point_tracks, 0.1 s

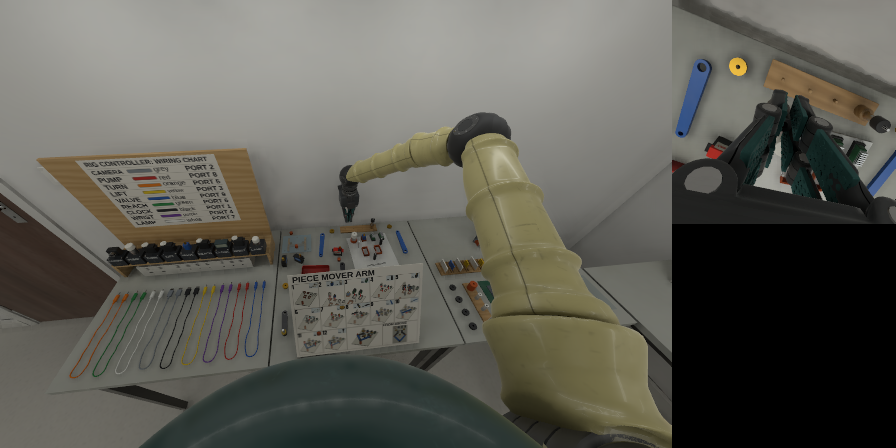R 56 -37 1066, 0 67 74, 98 -13 12, 7. Base. Head -5 45. Camera 846, 0 -71 -71
0: (347.9, 196.1, 0.977)
1: (344.0, 215.6, 1.064)
2: (349.5, 214.9, 1.067)
base: (0.000, 0.000, 0.000)
head: (-0.089, 0.785)

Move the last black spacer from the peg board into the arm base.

0: (353.0, 199.9, 0.952)
1: (349.4, 220.1, 1.037)
2: (353.6, 219.5, 1.040)
